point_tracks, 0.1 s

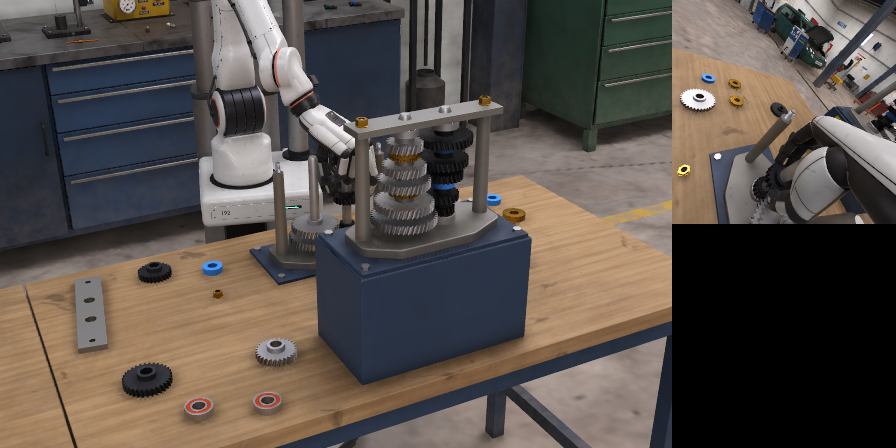R 24 -71 1887, 2 90 43, 91 16 -39, 41, tips 22 33 176, 34 94 178, 8 97 178, -14 61 80, -31 59 72. Base. Camera 1676, -2 -90 -43
0: (345.1, 136.5, 1.836)
1: (333.1, 187.8, 1.899)
2: (359.3, 191.9, 1.875)
3: (0.022, 0.033, 0.176)
4: (0.034, 0.094, 0.178)
5: (0.008, 0.097, 0.178)
6: (-0.014, 0.061, 0.080)
7: (-0.031, 0.059, 0.072)
base: (0.000, 0.000, 0.000)

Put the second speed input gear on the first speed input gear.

0: (344.8, 137.0, 1.836)
1: (336.1, 188.8, 1.896)
2: (355.7, 191.9, 1.878)
3: (0.023, 0.059, 0.170)
4: (0.031, 0.081, 0.175)
5: (0.008, 0.082, 0.173)
6: (-0.014, 0.062, 0.079)
7: (-0.030, 0.059, 0.073)
